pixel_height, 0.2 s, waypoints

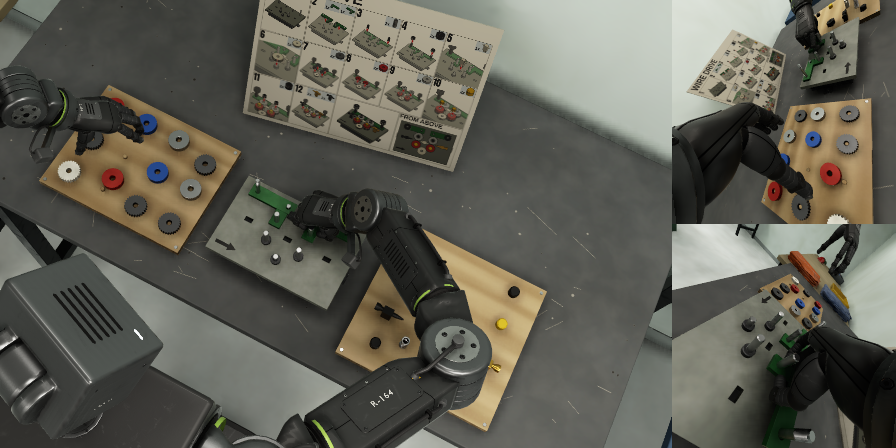R 62 1346 502, -3 100 0, -91 -2 42, 10, tips 14 24 90, 15 54 91, 5 38 53, -8 36 47, -18 35 43. L -282 1252 614, 0 100 0, -95 0 -30, 81, tips 13 10 103, 18 -89 104, 3 -90 105, -11 -90 102, -24 -88 86. Base. Camera 1396, 7 93 36, 100 -8 0

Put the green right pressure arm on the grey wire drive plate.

R311230045502501498490t500511495i502489494r500500500l501499501 L108142144t500500500i500500500m500500500l500500500 B500500500
